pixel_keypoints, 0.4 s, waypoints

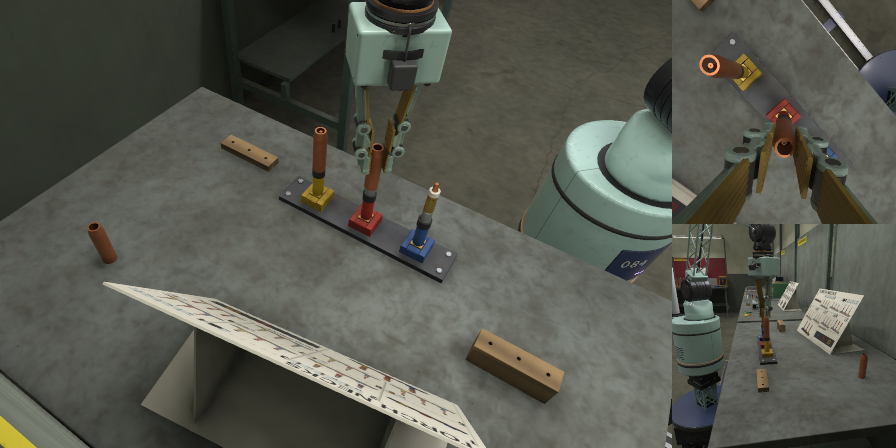R 67 -110 775, -6 64 76, 99 -7 14, 24. Base. Camera 699, 6 -64 -76

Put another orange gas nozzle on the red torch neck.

R547327527532414526544414522 B500500500
